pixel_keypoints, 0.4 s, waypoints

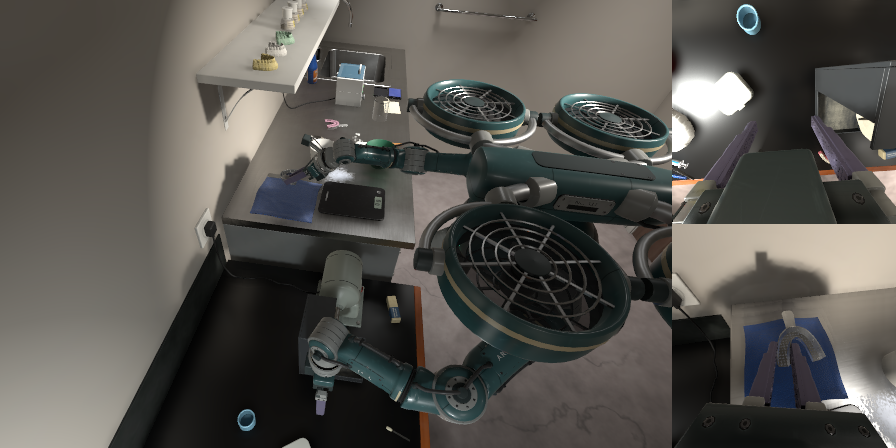R -144 -143 1103, -73 24 64, 39 -63 68, 19. L -27 364 771, -6 71 70, 12 -69 71, 80. Camera 1694, 6 -71 -70

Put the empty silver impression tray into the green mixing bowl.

R513378526490406543493402530 L489708500
